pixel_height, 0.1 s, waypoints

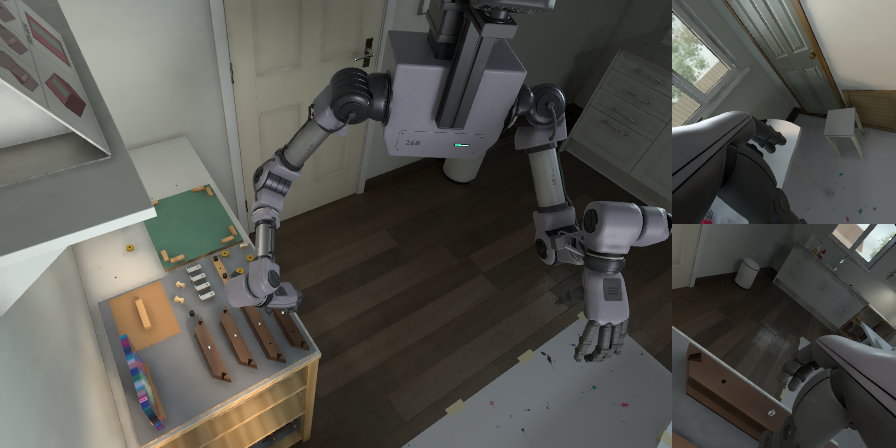R -73 1077 651, 4 100 2, 84 -4 54, 56, tips 15 11 124, 24 82 126, 5 81 125, -11 40 66, -27 37 60. L 521 706 406, 0 100 0, -3 0 100, 96, tips 15 12 123, 26 -105 124, 5 -106 125, -16 -106 122, -40 -102 103. Base. Camera 1142, 6 73 68, 100 -8 0

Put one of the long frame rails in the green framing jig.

R281306064500501501493t500504500i500498500m500499500r500500500l500500500 L571327436 B500500500
